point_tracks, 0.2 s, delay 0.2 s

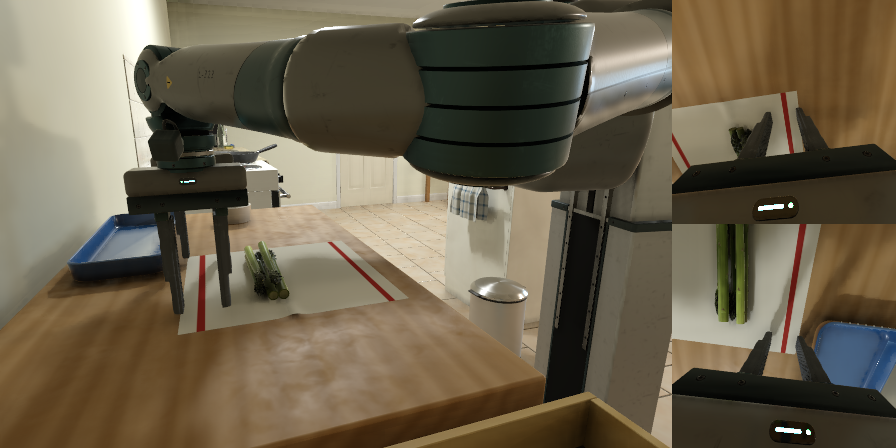R -239 44 712, 2 97 24, -95 9 -29, 45. L -169 94 503, 2 97 25, -95 10 -29, 45. Base. Camera 235, -2 -97 -24
0: (194.7, 180.8, 0.683)
1: (220.6, 245.7, 0.721)
2: (182.3, 249.6, 0.703)
10: (190.7, 204.2, 0.473)
11: (174.0, 301.3, 0.493)
12: (227.8, 293.6, 0.512)
base: (0.000, 0.000, 0.000)

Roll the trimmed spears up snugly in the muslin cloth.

0: (194.9, 182.6, 0.684)
1: (220.7, 247.4, 0.722)
2: (182.4, 251.3, 0.703)
10: (189.5, 209.3, 0.473)
11: (172.3, 306.2, 0.493)
12: (226.2, 298.6, 0.511)
